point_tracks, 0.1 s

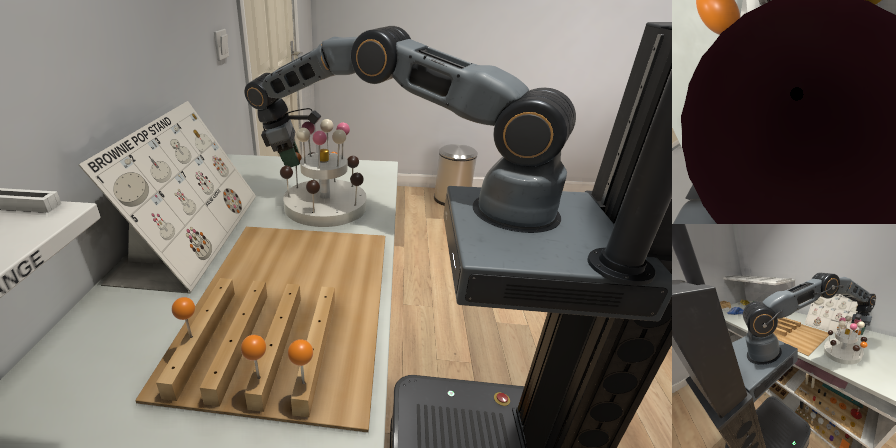R -117 -173 1138, 31 80 51, 1 53 -84, 32. Base. Camera 539, -1 -86 -50
0: (273.6, 116.2, 1.076)
1: (291.9, 154.2, 1.160)
2: (290.3, 162.2, 1.115)
base: (0.000, 0.000, 0.000)

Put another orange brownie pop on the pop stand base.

0: (273.1, 118.5, 1.078)
1: (291.6, 156.3, 1.160)
2: (290.1, 163.9, 1.119)
